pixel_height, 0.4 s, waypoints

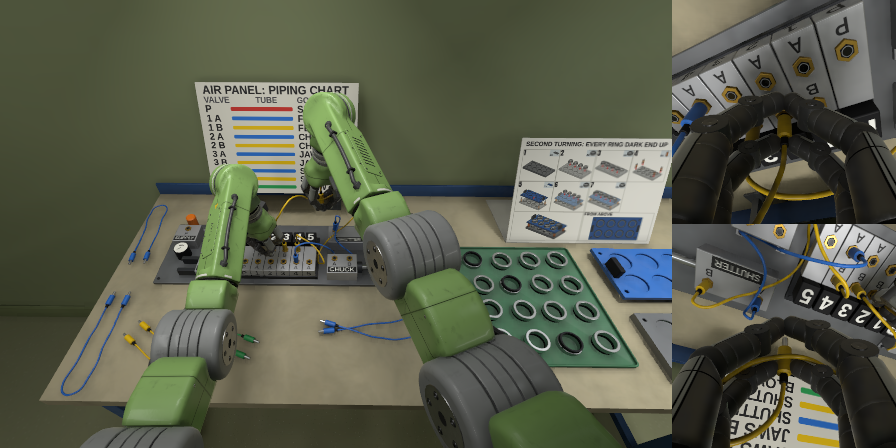R -30 533 598, -7 98 20, -93 1 -37, 0, tips 18 -5 147, 18 6 148, -18 12 147, -18 -13 147. L -179 657 558, 9 98 20, -90 0 43, 0, tips 18 6 148, 18 -7 148, -18 -9 147, -18 11 146. Base. Head 0 46. Camera 742, 0 72 70, 100 0 0

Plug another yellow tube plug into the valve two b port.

R323199209500500500500t500506497i500490495m500491497r500509497 L267248072499500500501t500492496i500513494m500511496r500489497 B500500500
